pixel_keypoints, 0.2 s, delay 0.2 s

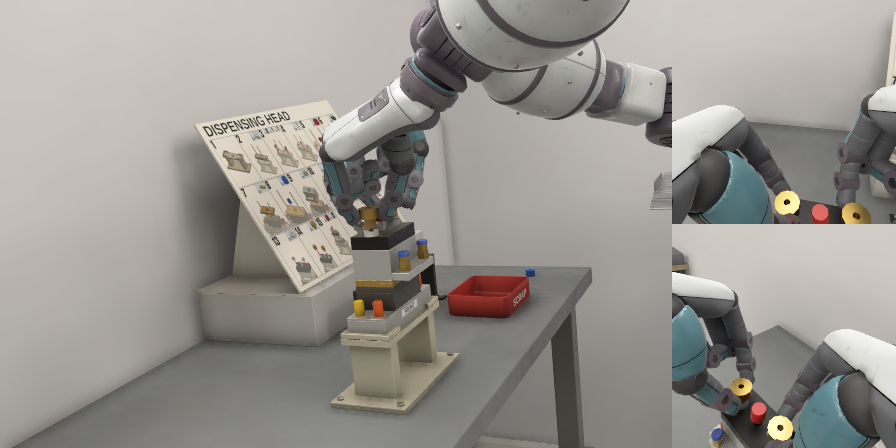R 68 -34 1067, 13 97 -22, -99 14 0, 10, tips 23 36 153, 24 77 154, 8 56 80. L 40 -17 998, 9 81 58, 99 -12 2, 7, tips 22 -39 153, 23 -78 155, 9 -54 80. Camera 404, -11 -98 -18

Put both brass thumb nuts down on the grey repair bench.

R527330499558457501543460496t498510498i501492498m500500501 L539341504541474504526478498t500490498i501511497m500498499
